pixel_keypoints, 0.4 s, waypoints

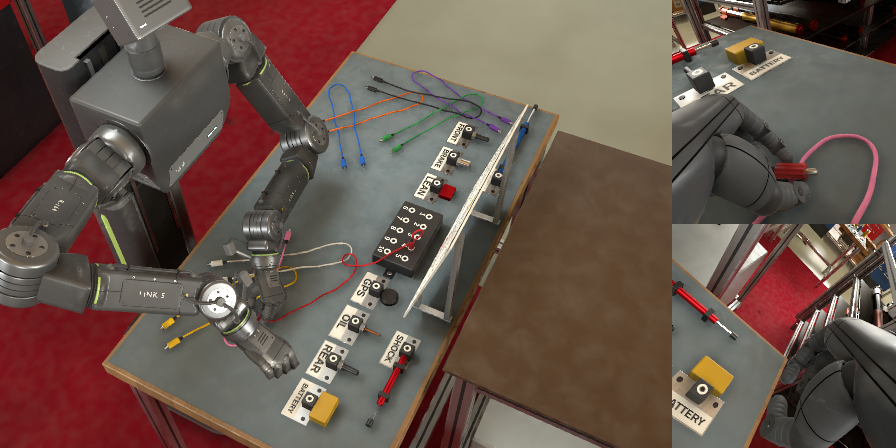R -106 252 1319, 3 62 78, 88 35 -31, 5, tips 15 26 91, 15 52 92, 5 37 62, -8 34 56, -18 32 50. L -175 203 1592, -40 79 46, -62 -61 50, 10, tips 12 -23 105, 12 -56 106, 6 -36 62, -8 -34 55, -18 -33 50. Base. Camera 1381, -3 -63 -78

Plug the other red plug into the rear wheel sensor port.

R434657500435704499445711501t500500500i500501500m499500500r499500500l500500500 L443579495417632498422644499t500500500i500500500m500500500r500500500l500500500 B500500500
